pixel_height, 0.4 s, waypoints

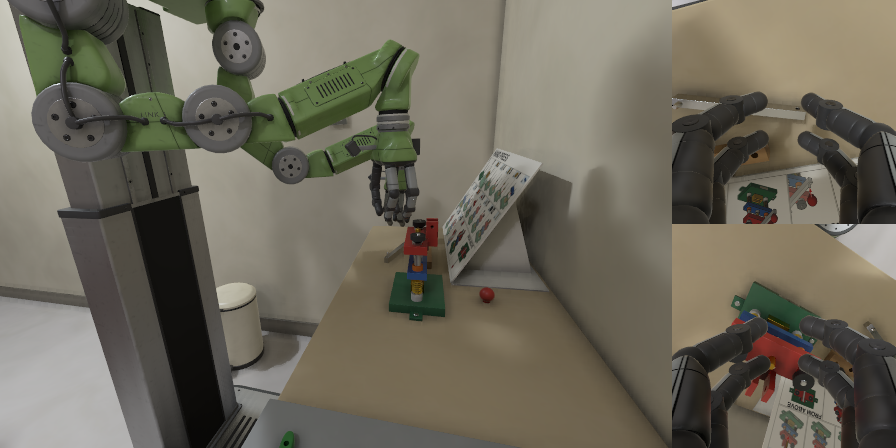R 102 156 600, -1 100 -1, -24 1 97, 25, tips 18 -20 147, 18 21 146, -18 20 147, -18 -20 147. L 172 263 897, 1 100 0, 49 0 87, 26, tips 19 21 147, 18 -21 147, -18 -21 147, -18 21 147. Base. Camera 345, -2 28 96, 100 6 0

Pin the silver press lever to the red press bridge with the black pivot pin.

R411198188501500499501t500500500i500500500m500500500r500500500 L395215093500427501499t500500499i500500500m500500500 B500500500
